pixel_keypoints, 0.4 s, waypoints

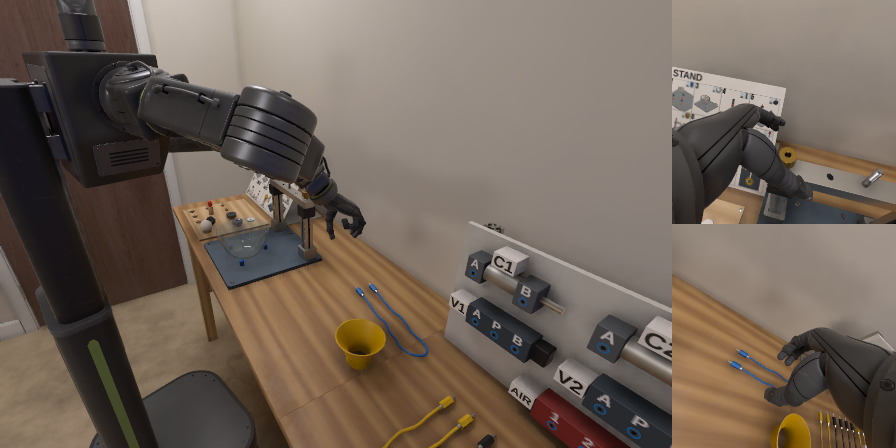R 18 23 806, -2 90 44, 95 -12 28, 41, tips 13 12 105, 20 66 105, 5 66 105, -8 33 55, -18 33 50. L -218 -198 1185, 65 76 1, -46 41 -79, 81, tips 13 10 103, 20 -88 105, 5 -89 105, -9 -33 56, -18 -33 50. Base. Camera 590, 2 -90 -44

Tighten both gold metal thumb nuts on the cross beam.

R506439510496511511511507508t501519496i499490498m500491498r500501498l499500499 L416376491432420506443410494t500483501i500512500m500512500r500500500l500500499 B500500500
